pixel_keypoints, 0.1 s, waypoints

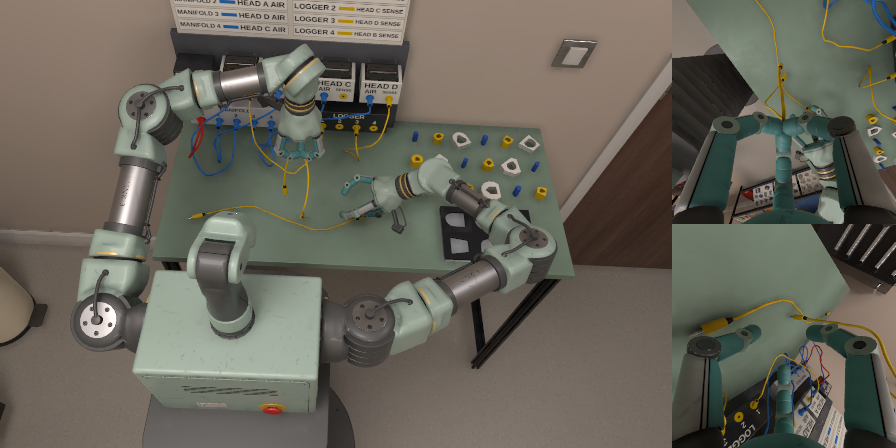R 35 -44 1325, -79 27 55, -60 -47 -65, 59, tips 0 -38 147, 32 18 146, -32 19 146. L -78 -152 1153, -5 53 85, 3 -85 53, 0, tips 0 7 134, 7 -5 135, -5 -3 133. Base. Camera 2035, 5 -53 -85

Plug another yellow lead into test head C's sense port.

R552451501522485502503459499t500500500i500500500m500500500 L463338500464391500464402499t500495496i494504495m504503496 B500501500
